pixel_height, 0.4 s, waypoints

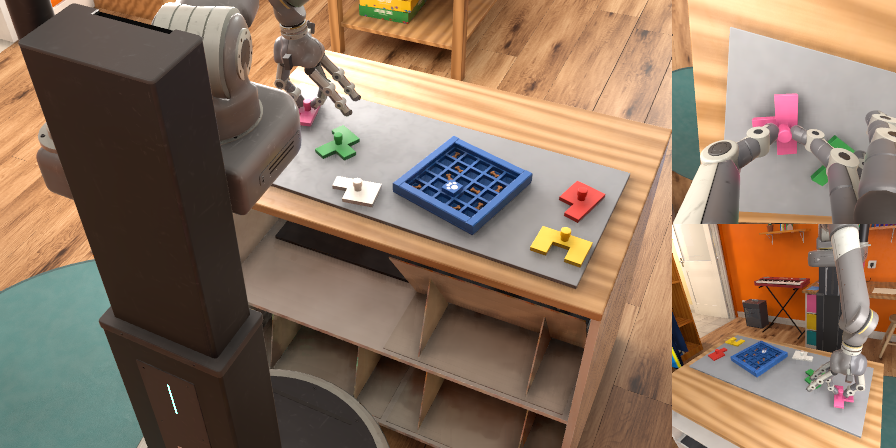R -138 1114 1607, 7 100 -2, 94 -7 -34, 13, tips 0 -18 175, 30 110 168, 0 18 178, -30 110 168. Camera 1170, -4 69 73, 100 6 0

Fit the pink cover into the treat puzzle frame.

R304086093500500500487t500519492i500487507m500473487r500487507
